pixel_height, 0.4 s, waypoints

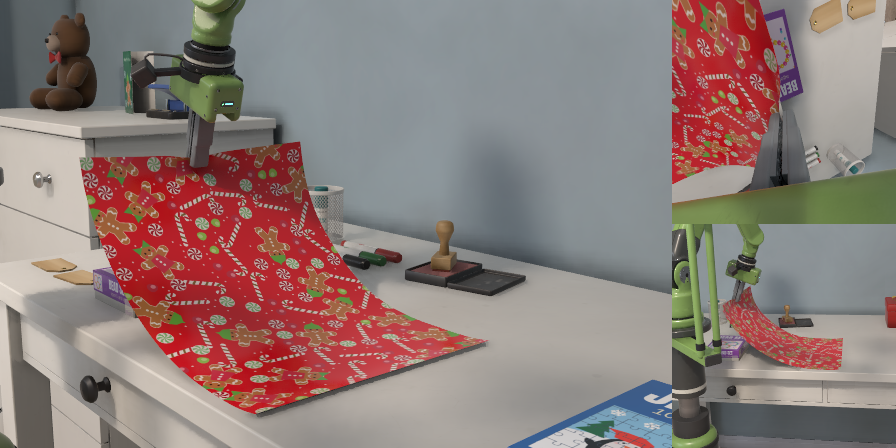R -185 129 1072, -18 94 28, -58 -34 74, 2. Camera 306, 0 19 98, 100 0 0

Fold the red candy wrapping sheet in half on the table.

R195167177500500500503
